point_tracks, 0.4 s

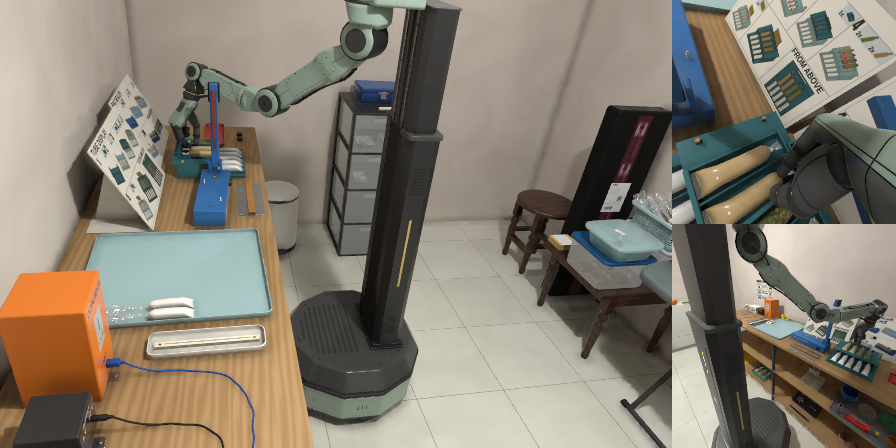R -558 -317 1925, 14 74 66, -74 52 -43, 3, tips 20 41 149, 21 72 150, 8 53 89, -14 48 80. Base. Camera 836, 9 -86 -50
0: (180.4, 113.8, 1.846)
1: (193.5, 139.9, 1.930)
2: (188.5, 142.5, 1.921)
3: (0.020, 0.041, 0.149)
4: (0.021, 0.072, 0.150)
5: (0.008, 0.053, 0.089)
6: (-0.014, 0.048, 0.080)
base: (0.000, 0.000, 0.000)

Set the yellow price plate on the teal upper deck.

0: (180.2, 108.3, 1.837)
1: (193.4, 134.8, 1.921)
2: (188.4, 137.4, 1.911)
4: (0.021, 0.071, 0.150)
